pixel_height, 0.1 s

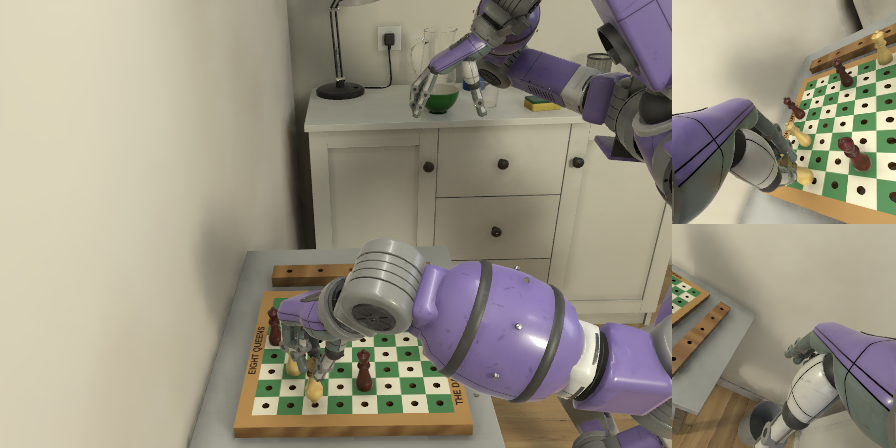R 195 333 1055, 0 100 0, -99 0 12, 96, tips 15 -12 123, 21 106 124, 4 106 125, -13 107 122. L -47 490 557, -15 99 5, 60 13 -79, 5, tips 15 -36 125, 24 -55 126, 6 -56 125, -10 -43 56. Base. Camera 581, -2 47 88, 100 4 0

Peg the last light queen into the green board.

R448109249 L314365088504500504495t500492498i499504499m500505498r500501501 B500500500
